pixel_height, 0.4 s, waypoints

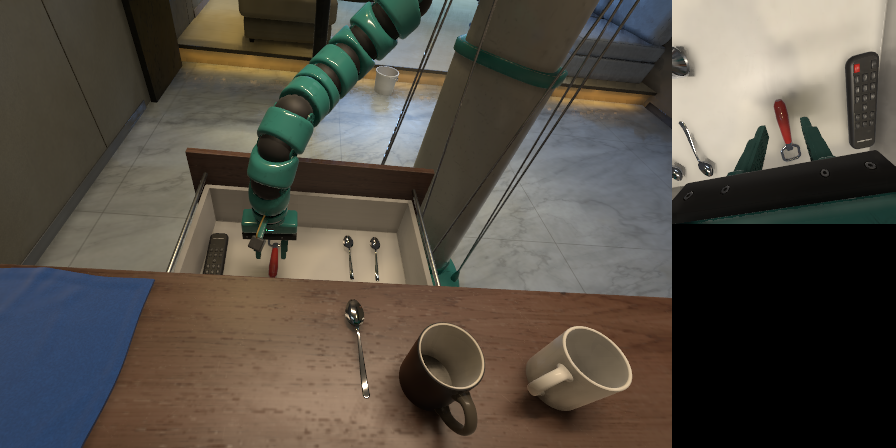R -72 629 477, 0 100 0, -100 0 -7, 45. Camera 704, 9 73 68, 99 -12 0

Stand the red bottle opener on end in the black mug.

R271265024500503501499
